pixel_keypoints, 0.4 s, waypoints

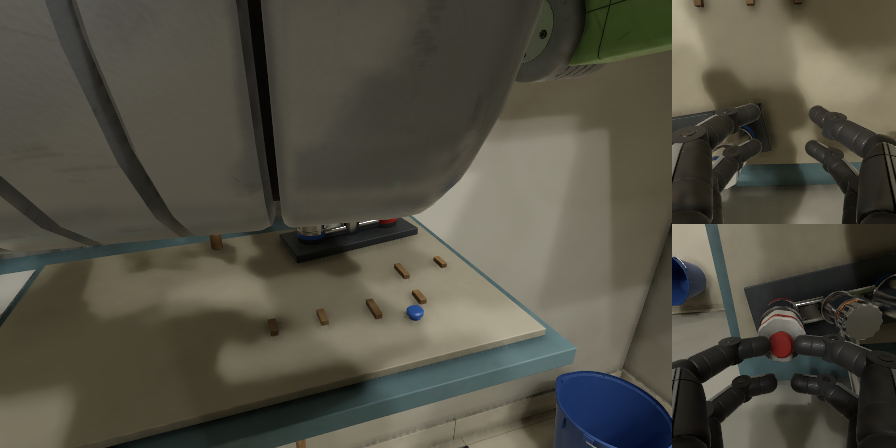R 80 -97 735, 3 91 40, -97 13 -21, 16, tips 18 -17 131, 18 15 131, -18 13 130, -18 -14 130. L -101 -40 583, 3 91 40, -97 12 -21, 42, tips 18 29 146, 18 -29 147, -18 -29 146, -18 29 147. Base. Camera 336, -3 -91 -41

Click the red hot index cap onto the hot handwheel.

R544316499554415500531419498t500496500i500504500m500504500r500496500 L421330501406461500452454501i500500500m500500500r500500499 B500500500
